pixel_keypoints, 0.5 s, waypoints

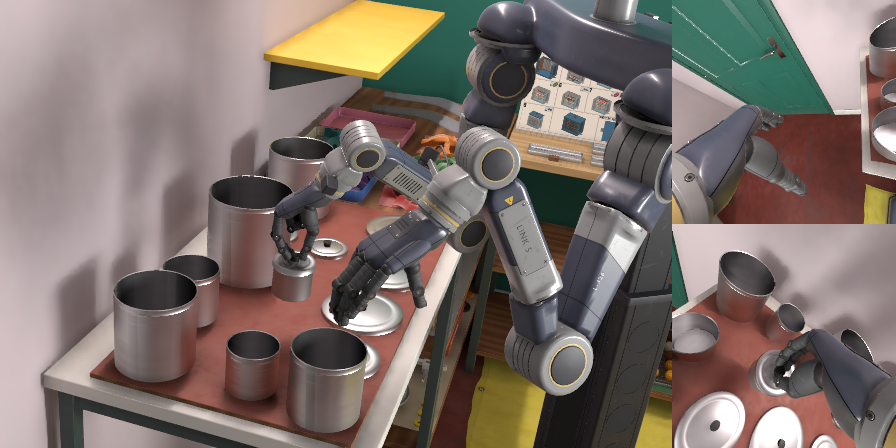R -72 51 1579, -2 92 39, -96 -12 25, 11, tips 15 34 124, 23 60 125, 6 60 125, -10 43 55, -22 42 50. L 57 105 1150, -9 90 42, 94 -6 34, 96, tips 15 12 123, 21 -106 124, 4 -106 125, -13 -107 122, -28 -104 102. Base. Camera 910, 9 -90 -42

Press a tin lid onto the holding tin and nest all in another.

R420503401427603408415603403t501513496i499493497m500493497r500500500l500500500 L553494500 B500500500
